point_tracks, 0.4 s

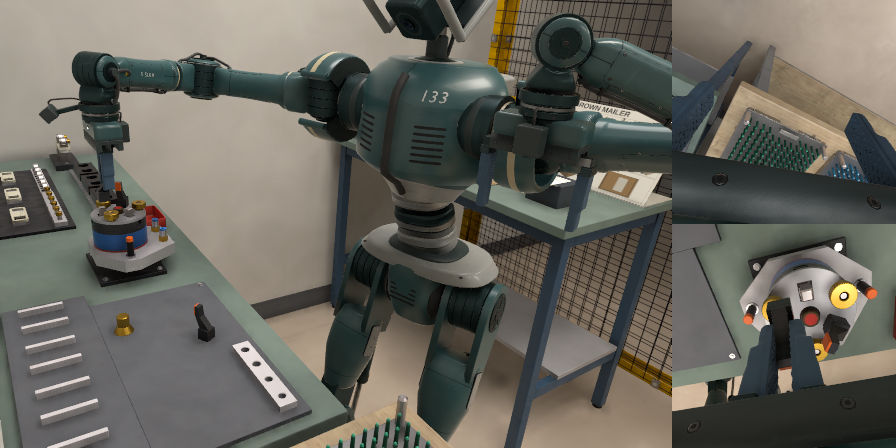R -439 -81 1044, -6 92 38, -55 -34 76, 11. L 249 -21 713, -6 92 38, 76 29 -58, 110. Base. Camera 536, 6 -92 -38
0: (100.0, 118.6, 0.998)
1: (108.5, 183.2, 1.032)
2: (104.7, 178.6, 1.055)
10: (543.8, 115.8, 0.668)
11: (575.1, 221.3, 0.675)
12: (479.2, 194.3, 0.750)
base: (0.000, 0.000, 0.000)

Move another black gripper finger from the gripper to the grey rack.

0: (109.8, 146.9, 0.941)
1: (117.6, 213.3, 0.979)
2: (114.8, 209.7, 0.994)
10: (544.0, 116.1, 0.667)
11: (575.2, 221.6, 0.675)
12: (479.3, 194.5, 0.750)
